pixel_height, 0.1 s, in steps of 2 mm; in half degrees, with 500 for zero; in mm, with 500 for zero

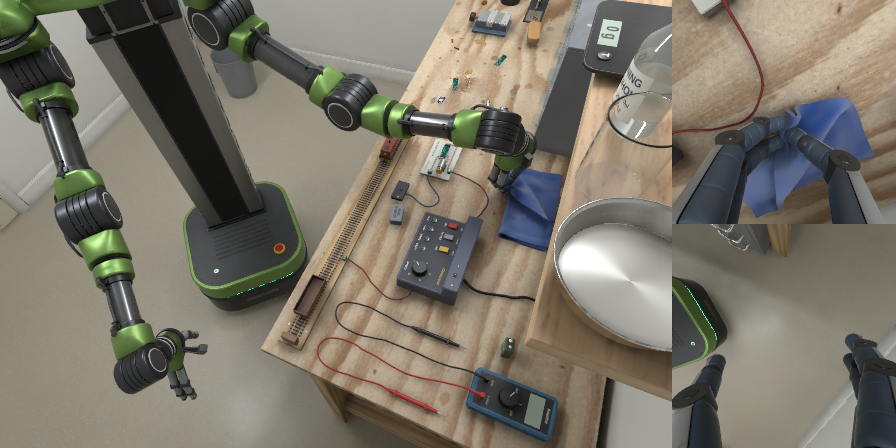R -472 1023 299, 0 100 0, 8 0 -100, 126, tips 0 -75 146, 12 74 147, -12 74 147. L 317 841 651, 5 100 3, 85 -6 52, 0, tips 0 9 146, 12 -6 147, -12 -5 147. Camera 1741, -9 83 55, 99 11 0

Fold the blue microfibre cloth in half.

R190363359 L516172465503520495500t500486493i500511495m500512494
